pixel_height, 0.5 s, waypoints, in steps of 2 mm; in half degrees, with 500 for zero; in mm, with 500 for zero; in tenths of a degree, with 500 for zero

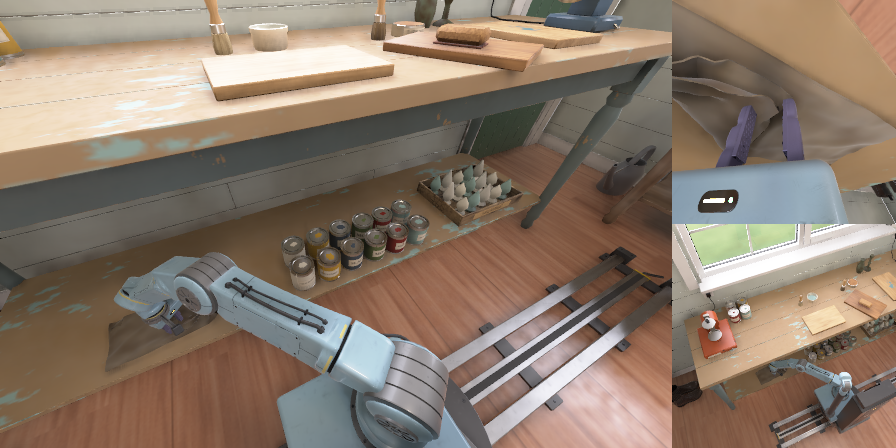R -527 798 337, -1 100 -6, -29 -6 -95, 33. Base. Camera 1015, 0 70 71, 100 0 0

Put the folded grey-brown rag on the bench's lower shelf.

R172324108499500500492 B500500500
